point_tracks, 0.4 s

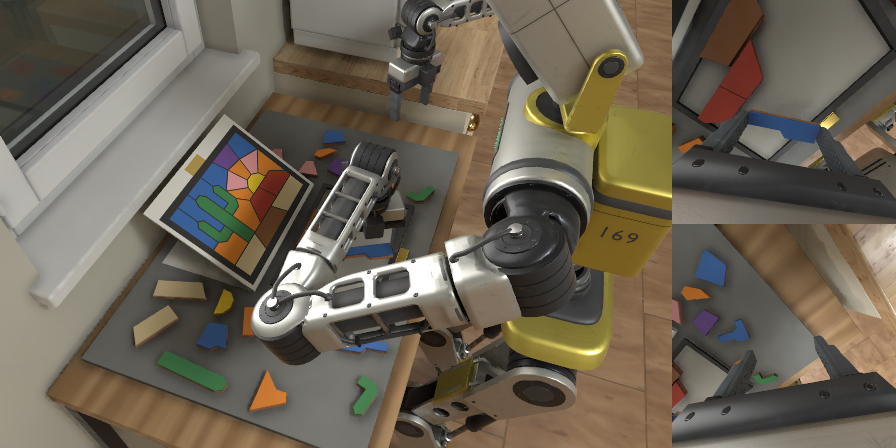R 162 -256 1168, 0 67 75, 76 -48 43, 81. L 56 44 989, -1 66 75, 99 -11 12, 94. Base. Camera 839, 0 -66 -75
0: (415.4, 56.2, 1.078)
1: (392.5, 114.7, 1.146)
2: (425.0, 96.8, 1.190)
10: (369.4, 201.6, 0.899)
11: (395.6, 243.1, 0.995)
12: (335.0, 250.3, 0.982)
base: (0.000, 0.000, 0.000)

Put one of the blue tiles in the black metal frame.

10: (378.4, 175.1, 0.944)
11: (402.8, 223.6, 1.029)
12: (345.4, 216.9, 1.039)
